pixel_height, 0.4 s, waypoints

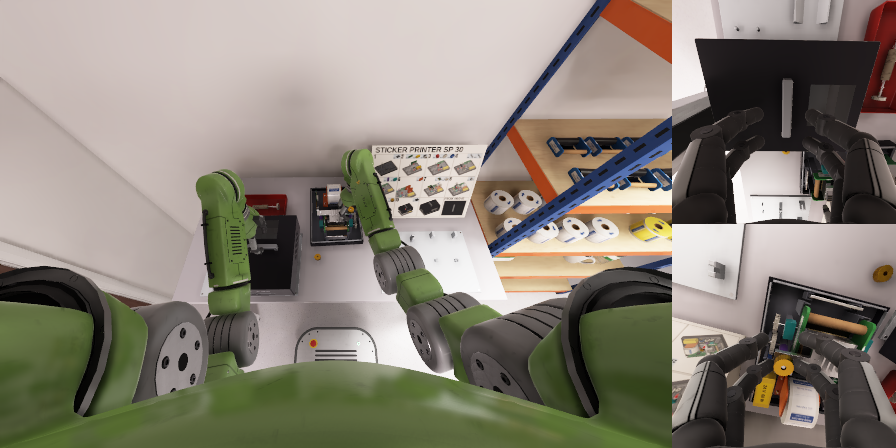R 62 714 460, 0 100 0, -95 0 -31, 32, tips 18 -24 147, 18 24 147, -18 17 148, -18 -19 149. L -251 640 310, 0 100 0, 0 0 100, 46, tips 18 31 147, 18 -31 147, -18 -31 146, -18 31 147. Base. Head 0 60. Camera 827, 0 87 50, 100 0 0

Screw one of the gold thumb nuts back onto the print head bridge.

R350211114500520500499m500487495r500509497 L256239187500500500501t500499500i500500499m500500500r500500500 B500500500
